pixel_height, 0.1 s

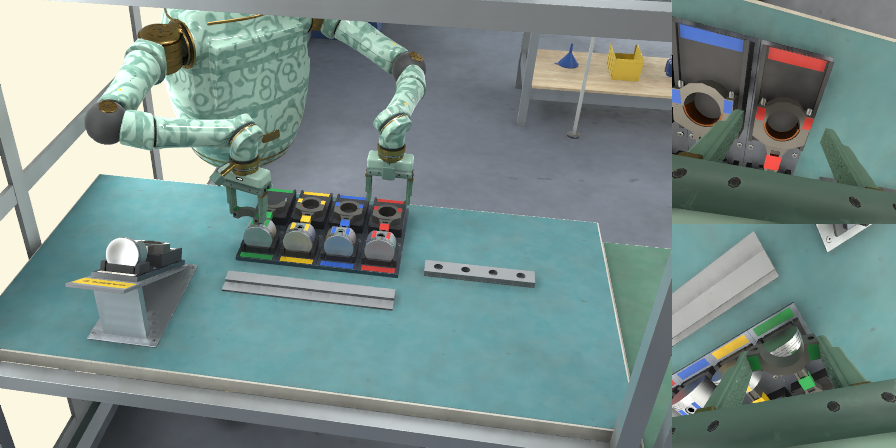R -201 1021 1522, 0 100 0, -89 0 46, 71. L 142 1060 1652, 0 100 -1, 99 0 -17, 88. Base. Camera 1152, 0 57 82, 100 -1 0

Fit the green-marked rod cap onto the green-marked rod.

R254200130501491499484 L387197092
